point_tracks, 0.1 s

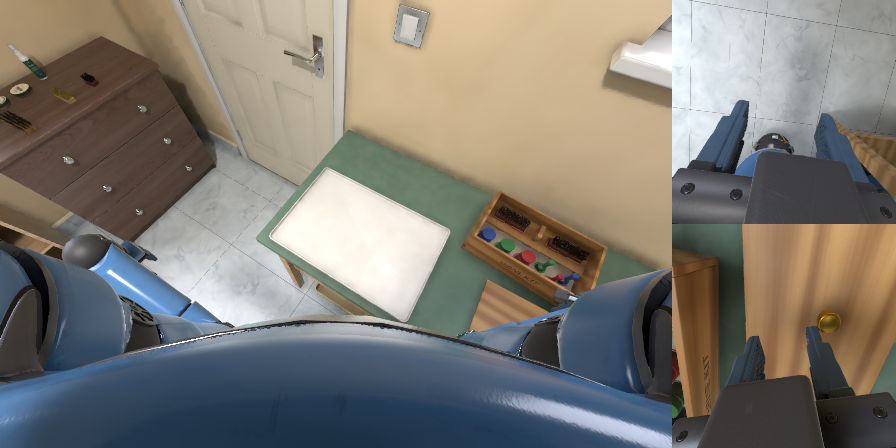R 588 254 678, 3 44 90, -29 86 -42, 42. L -550 122 725, -25 29 93, 57 -73 38, 66. Base. Camera 817, 0 -46 -89
0: (599.6, 314.0, 0.571)
1: (558.4, 308.1, 0.691)
2: (560.0, 332.1, 0.665)
10: (115.8, 259.7, 0.614)
11: (151.6, 254.5, 0.741)
12: (125.4, 278.8, 0.709)
base: (0.000, 0.000, 0.000)

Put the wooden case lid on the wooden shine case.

0: (591.1, 332.3, 0.577)
1: (552.6, 324.7, 0.696)
2: (549.5, 347.3, 0.672)
10: (115.9, 259.5, 0.614)
11: (151.7, 254.4, 0.741)
12: (125.5, 278.6, 0.709)
